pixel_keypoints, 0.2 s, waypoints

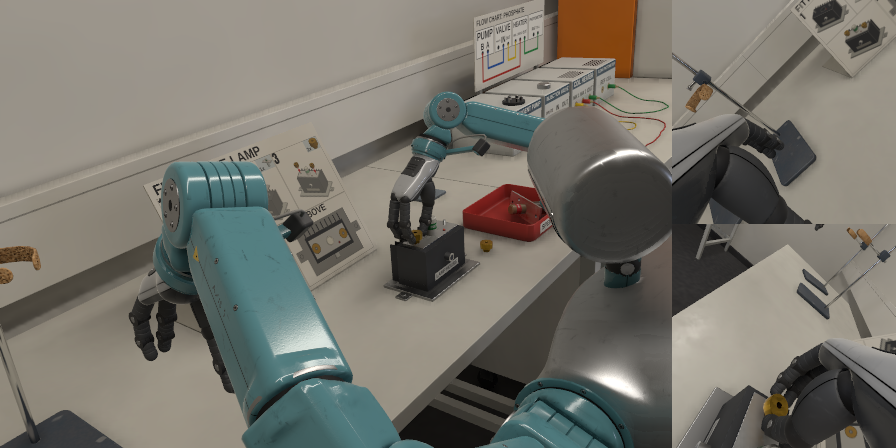R 143 16 1205, 10 92 39, -77 32 -55, 18, tips 15 30 124, 24 64 125, 6 63 124. L -144 138 671, 10 92 39, 75 18 -63, 96, tips 15 12 123, 21 -106 124, 4 -106 125. Base. Camera 603, -10 -92 -39

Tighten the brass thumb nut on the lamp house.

R574419500582510495573515505t506542477i497479491m499481490 L333545500 B500500500
